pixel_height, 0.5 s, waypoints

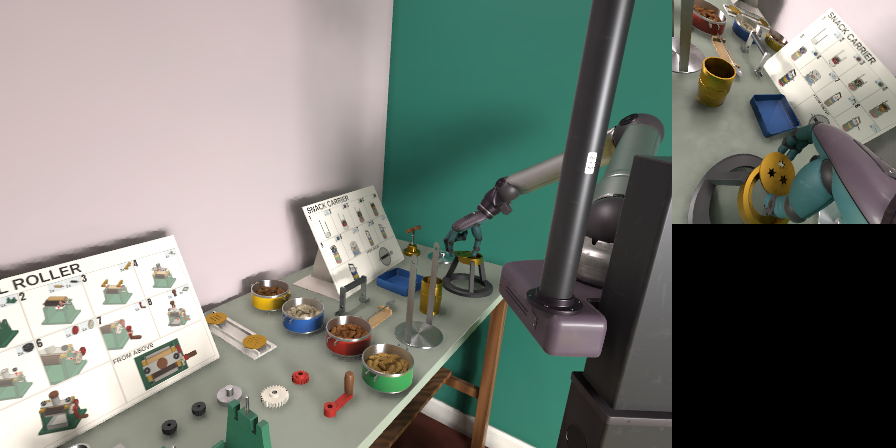R 413 464 1226, 0 100 0, -100 0 9, 53, tips 15 12 124, 24 80 126, 6 80 125, -9 40 63, -21 39 57. Base. Camera 582, 1 30 96, 100 -2 0

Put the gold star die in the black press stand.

R463248128500499500485t500504500i500498500m500498499r499501498l500501498 B500500500
